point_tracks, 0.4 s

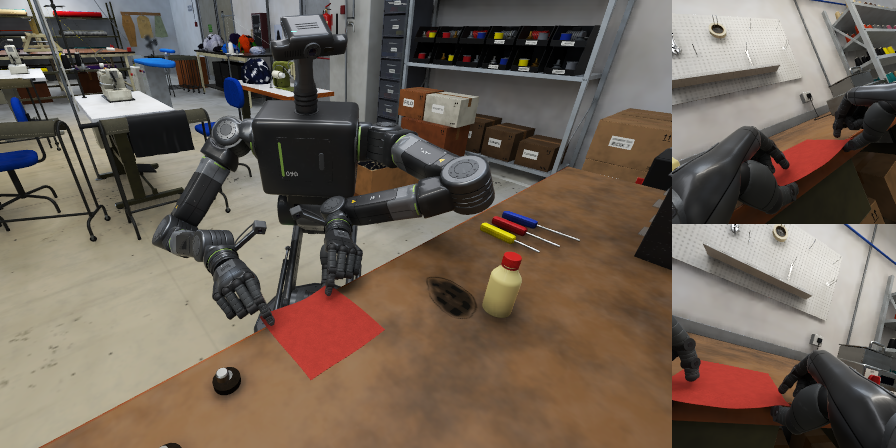R -119 166 603, 59 79 -12, 14 -25 -96, 7, tips 15 31 125, 15 62 126, 6 44 74, -10 40 66, -21 39 60. L -17 129 673, -17 94 -30, -24 26 93, 11, tips 15 -28 124, 16 -63 126, 6 -43 74, -10 -40 66, -21 -39 60. Camera 451, 1 -87 -49
0: (230.3, 261.9, 0.618)
1: (268.3, 316.6, 0.616)
2: (267.5, 316.7, 0.590)
3: (0.015, 0.031, 0.125)
4: (0.015, 0.062, 0.126)
5: (0.006, 0.044, 0.074)
6: (-0.010, 0.040, 0.066)
7: (-0.021, 0.039, 0.060)
10: (336.4, 230.8, 0.710)
11: (324.7, 288.6, 0.688)
12: (328.1, 287.4, 0.659)
13: (0.015, -0.028, 0.124)
14: (0.016, -0.063, 0.126)
15: (0.006, -0.043, 0.074)
16: (-0.010, -0.040, 0.066)
17: (-0.021, -0.039, 0.060)

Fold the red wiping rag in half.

0: (229.8, 258.0, 0.621)
1: (267.5, 312.4, 0.615)
2: (266.9, 312.3, 0.596)
3: (0.015, 0.041, 0.125)
4: (0.016, 0.053, 0.126)
6: (-0.010, 0.040, 0.067)
10: (335.4, 227.9, 0.712)
11: (324.3, 285.2, 0.685)
12: (326.5, 284.3, 0.666)
13: (0.015, -0.035, 0.124)
14: (0.016, -0.054, 0.126)
15: (0.006, -0.044, 0.075)
16: (-0.010, -0.040, 0.067)
17: (-0.021, -0.038, 0.060)
